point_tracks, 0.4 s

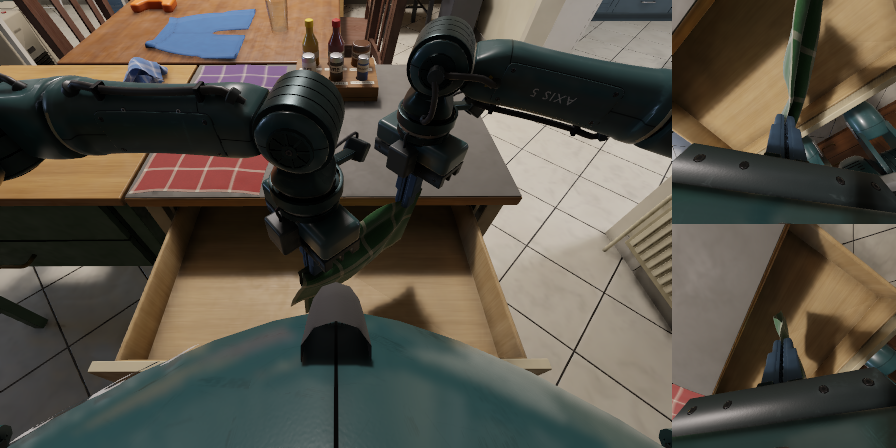R 109 -42 480, 0 62 79, 68 58 -45, 2. L -29 50 404, -1 62 79, 64 61 -47, 2. Base. Head 0 52. Camera 1177, 0 -62 -79
0: (421.4, 130.4, 0.386)
1: (399.0, 192.2, 0.485)
2: (410.0, 199.8, 0.475)
10: (307.3, 199.2, 0.309)
11: (318.5, 266.8, 0.399)
12: (308.3, 255.5, 0.409)
base: (0.000, 0.000, 0.000)
head: (0.000, 0.908)

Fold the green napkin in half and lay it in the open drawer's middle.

0: (412.6, 137.9, 0.405)
1: (391.7, 196.3, 0.504)
2: (404.4, 202.3, 0.496)
10: (332.6, 225.7, 0.313)
11: (339.4, 285.8, 0.403)
12: (325.6, 276.2, 0.411)
head: (0.001, 0.908)
